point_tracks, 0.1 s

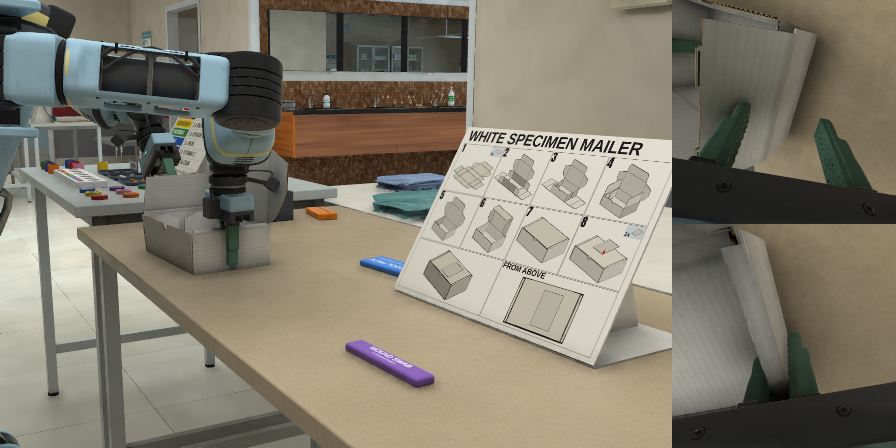R -195 62 1420, 0 98 17, 55 14 -82, 9. L -354 -63 1643, 34 87 -37, -44 49 76, 59. Base. Camera 331, 0 -98 -17
0: (227.4, 191.7, 1.399)
1: (225.6, 255.1, 1.432)
2: (232.5, 258.0, 1.408)
10: (154.0, 146.3, 1.687)
11: (163.4, 202.7, 1.673)
12: (173.6, 183.3, 1.613)
base: (0.000, 0.000, 0.000)

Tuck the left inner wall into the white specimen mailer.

0: (227.4, 194.4, 1.400)
1: (225.6, 257.9, 1.431)
2: (232.0, 260.6, 1.409)
10: (157.5, 147.8, 1.672)
11: (167.0, 204.8, 1.658)
12: (177.4, 185.2, 1.598)
